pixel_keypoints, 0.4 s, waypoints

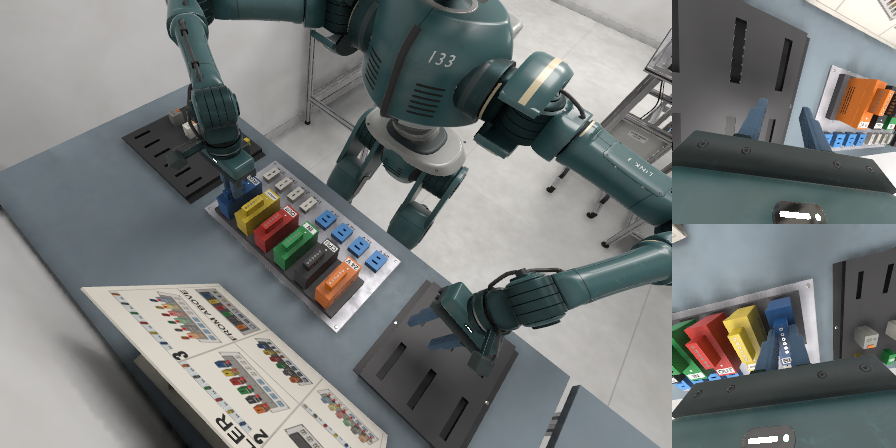R -216 -74 725, -11 53 84, -74 -61 29, 15. L 160 194 620, -52 44 73, -66 -75 -1, 46. Base. Camera 668, 11 -53 -84

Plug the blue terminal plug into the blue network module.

R388383496405455494390435499 L642635500 B500500500
